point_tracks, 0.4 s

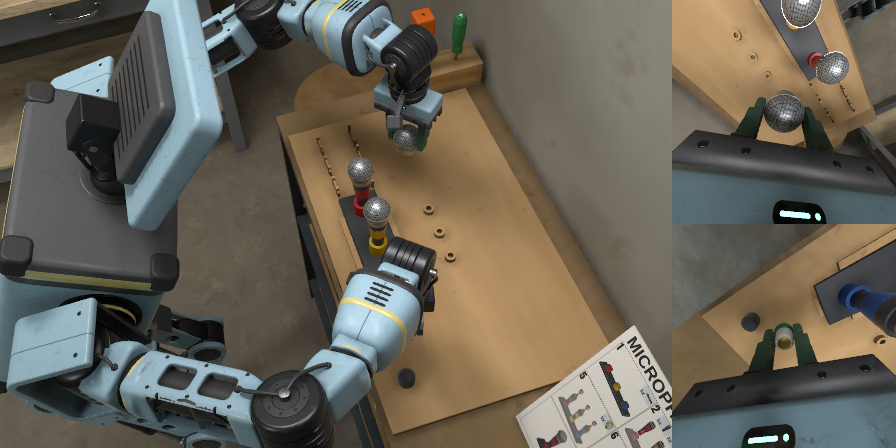R 122 179 1310, 6 57 82, -1 -82 57, 26. L 131 -159 1372, 7 55 83, -85 -41 34, 50. Base. Camera 1291, -6 -56 -83
0: (405.9, 291.3, 1.211)
1: (405.6, 336.9, 1.297)
2: (403.9, 313.4, 1.323)
10: (407.2, 90.7, 1.272)
11: (389.7, 129.5, 1.384)
12: (423.1, 143.5, 1.360)
base: (0.000, 0.000, 0.000)

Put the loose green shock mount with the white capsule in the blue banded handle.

0: (406.1, 248.1, 1.200)
1: (406.5, 295.6, 1.286)
2: (403.6, 275.3, 1.310)
10: (407.3, 90.5, 1.272)
11: (392.1, 130.3, 1.382)
12: (420.8, 142.3, 1.362)
